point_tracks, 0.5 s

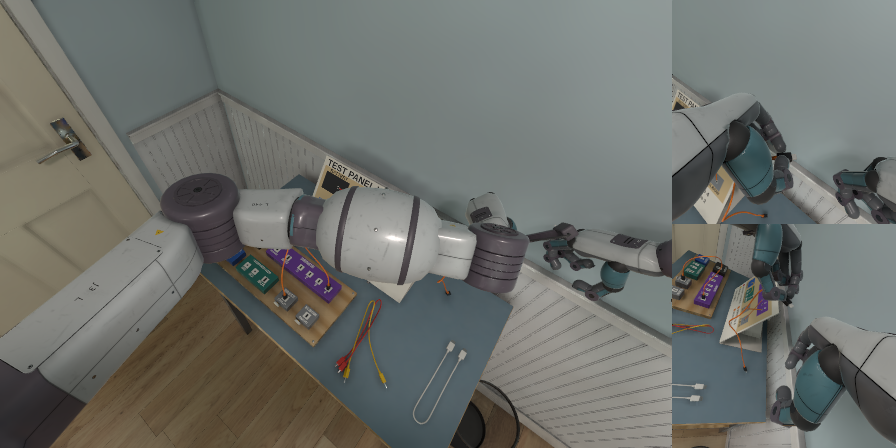R 481 111 648, -3 60 80, -49 -71 51, 17, tips 24 32 133, 25 85 135, 9 54 93. L 358 15 660, 63 32 71, 20 81 -55, 0, tips 23 -43 134, 27 -71 136, 9 -55 79. Base. Camera 910, 3 -61 -80
0: (606.2, 244.7, 0.552)
1: (571.9, 282.9, 0.639)
2: (556.5, 268.8, 0.658)
3: (0.024, 0.032, 0.133)
4: (0.025, 0.085, 0.135)
5: (0.009, 0.054, 0.093)
10: (486.4, 210.2, 0.575)
11: (504.7, 233.9, 0.654)
12: (500.0, 226.2, 0.666)
13: (0.023, -0.043, 0.134)
14: (0.027, -0.071, 0.136)
15: (0.009, -0.055, 0.079)
base: (0.000, 0.000, 0.000)

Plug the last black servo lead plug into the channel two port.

0: (592.3, 248.2, 0.563)
1: (561.9, 284.3, 0.651)
2: (546.4, 271.0, 0.669)
5: (0.009, 0.054, 0.092)
10: (500.2, 150.7, 0.499)
11: (528.5, 192.3, 0.560)
12: (525.0, 184.2, 0.571)
13: (0.027, -0.062, 0.123)
14: (0.031, -0.052, 0.125)
